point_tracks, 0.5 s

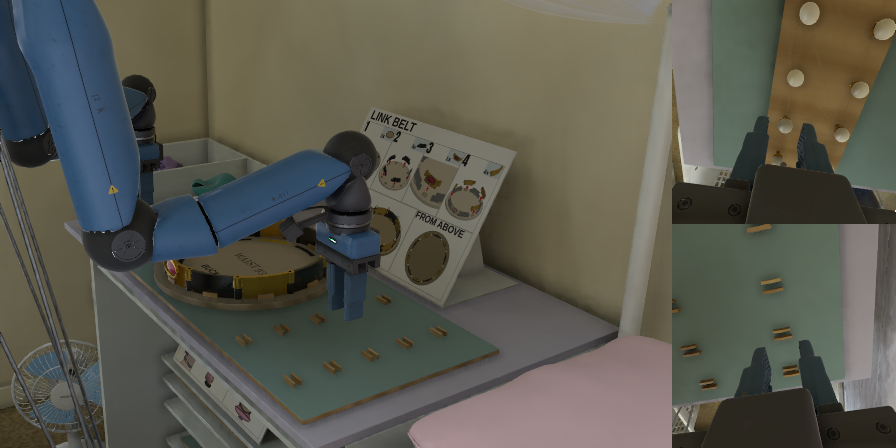R 14 119 1231, -2 94 35, 56 30 -77, 30. L -412 -57 1795, -2 94 34, 57 30 -77, 30. Base. Camera 648, 2 -94 -34
0: (346.9, 227.8, 1.189)
1: (335.0, 298.6, 1.250)
2: (354.5, 311.3, 1.212)
10: (138.4, 141.4, 1.754)
11: (146.2, 199.5, 1.775)
12: (137.0, 193.1, 1.814)
base: (0.000, 0.000, 0.000)

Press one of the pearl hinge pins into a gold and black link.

0: (346.8, 227.8, 1.190)
1: (334.9, 298.5, 1.250)
2: (354.5, 311.2, 1.212)
10: (139.1, 151.1, 1.761)
11: (147.0, 208.8, 1.783)
12: (137.8, 202.2, 1.822)
